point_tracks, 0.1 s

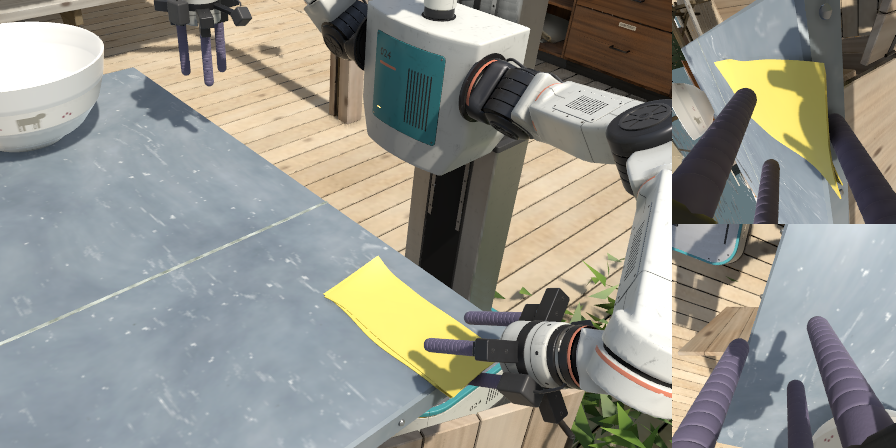R -234 -274 1197, -3 81 58, 30 56 -77, 58. L 149 149 810, -55 10 83, 35 93 13, 67. Camera 613, 3 -81 -58
0: (198.6, 3.4, 1.128)
1: (201.3, 62.4, 1.227)
2: (208.1, 79.2, 1.167)
10: (536.9, 352.5, 0.710)
11: (469.7, 378.3, 0.815)
12: (445.9, 313.3, 0.804)

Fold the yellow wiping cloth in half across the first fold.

0: (198.7, 3.5, 1.127)
1: (201.4, 62.6, 1.227)
2: (208.1, 79.3, 1.166)
10: (538.3, 342.9, 0.703)
11: (468.8, 366.5, 0.808)
12: (447.4, 307.6, 0.797)
